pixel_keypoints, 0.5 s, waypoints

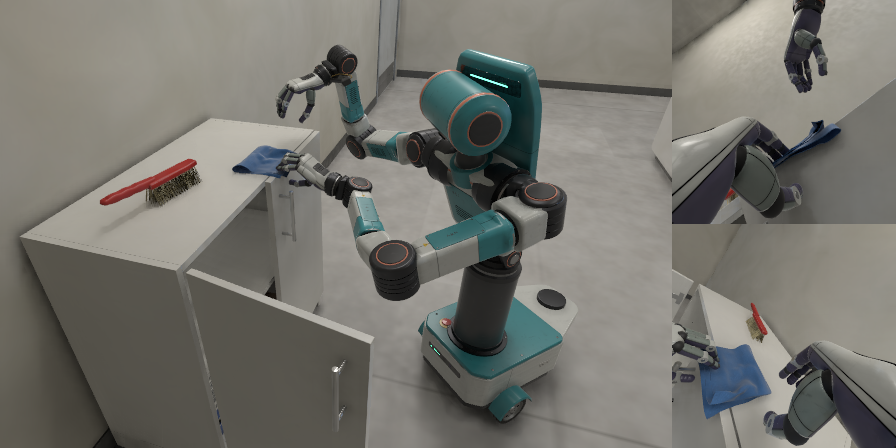R -130 -321 1320, -34 87 37, -85 -11 -52, 48, tips 15 16 122, 21 79 123, 4 79 123, -13 79 120, -28 81 107. L -135 -145 1268, -81 16 57, 40 86 32, 41, tips 15 -20 122, 21 -76 123, 4 -76 123, -13 -76 119, -27 -78 107. Camera 1350, 0 -84 -54

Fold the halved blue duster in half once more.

R468279500464342499446335502t500500500i500500500m500500500r500499500l500500500 L487416506456437501449412501t500501500i500502500m500502499r500500500l500500500
